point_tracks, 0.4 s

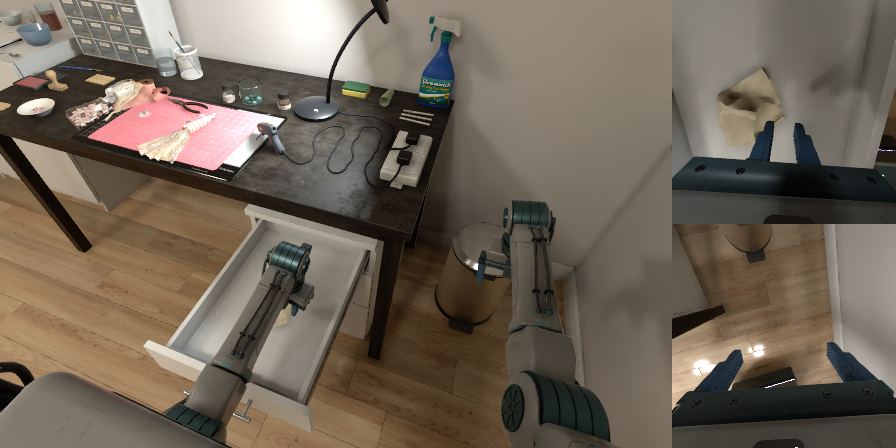R 395 143 834, 14 73 67, 86 24 -45, 110. L -119 210 916, -11 64 76, 88 41 -22, 25. Head 21 46. Camera 1371, 0 -69 -72
0: (516.9, 249.7, 0.754)
1: (477.6, 276.8, 0.863)
2: (538.6, 294.6, 0.805)
10: (288.1, 281.8, 0.825)
11: (295.5, 310.6, 0.911)
12: (280.1, 302.3, 0.921)
head: (0.367, 0.804)

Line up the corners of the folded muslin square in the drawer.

0: (516.9, 249.7, 0.754)
1: (477.7, 276.8, 0.863)
2: (538.6, 294.6, 0.805)
10: (280.9, 278.0, 0.832)
11: (292.6, 306.0, 0.920)
12: (273.9, 302.9, 0.922)
